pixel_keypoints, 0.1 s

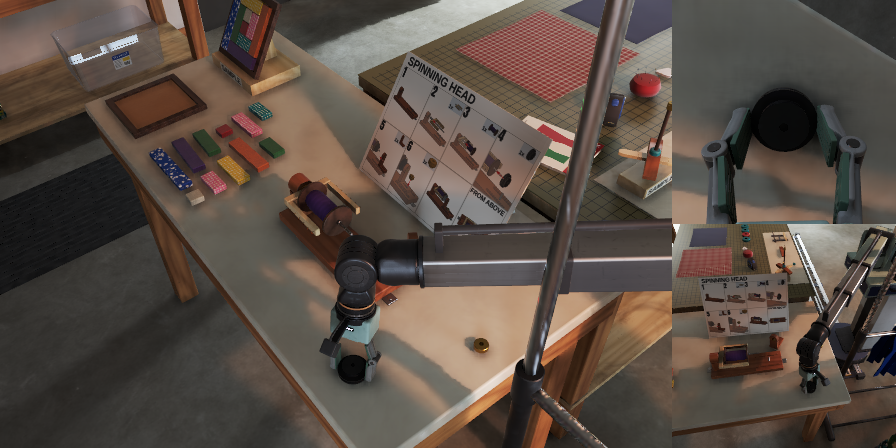R 30 253 1166, -2 84 55, -90 -25 35, 55. Camera 1011, -7 -72 -70

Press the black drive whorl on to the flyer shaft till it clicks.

R517623488532708491499691488
